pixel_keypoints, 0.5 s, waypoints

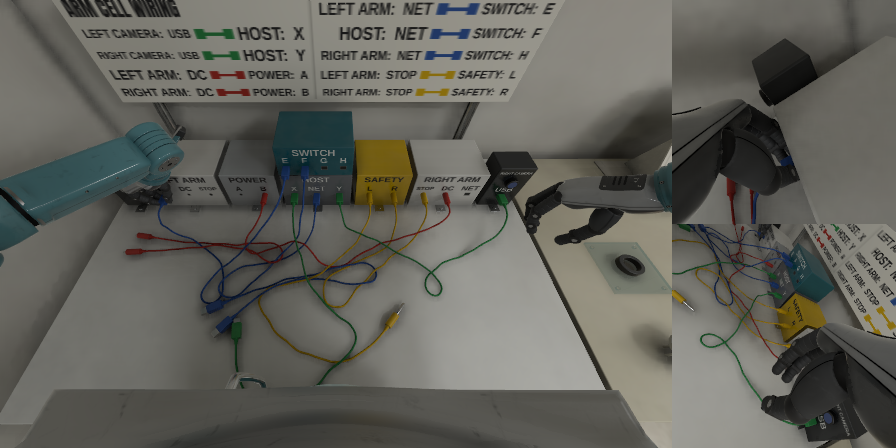R 359 12 446, 0 57 82, -77 -53 36, 28, tips 16 25 124, 24 68 125, 7 69 125. L -423 -62 644, -1 40 92, 100 -6 3, 10, tips 13 -34 124, 24 -58 125, 7 -60 124. Base. Head 0 55. Camera 547, 0 -57 -82

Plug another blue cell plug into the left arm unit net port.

R772435497724519500698499496t500500500i500500500m500500500 L279413446326459455310459456t499503500i500497499m500497500 B500500500
